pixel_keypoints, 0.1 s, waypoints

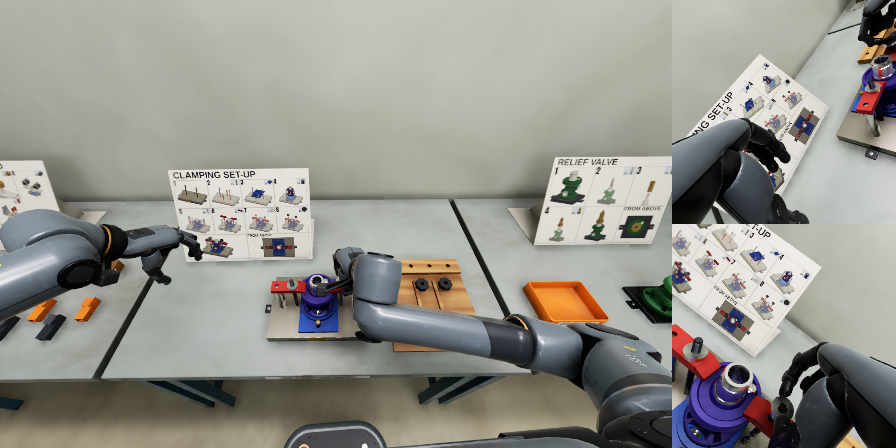R 16 137 609, -11 67 73, -13 -74 66, 10, tips 17 27 108, 25 63 109, 6 44 67, -13 42 60. L -346 93 550, 0 68 73, -47 64 -60, 57, tips 17 -10 124, 27 -84 125, 6 -84 125, -13 -40 67. Base. Head -4 47. Camera 688, 0 -68 -73

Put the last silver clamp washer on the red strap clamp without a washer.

R512537515506589510505578500t501504498i499495498m500500499r500500499 L315507500330580503358544496t500501500i500500500m500499500r500500500 B500500500 E495501
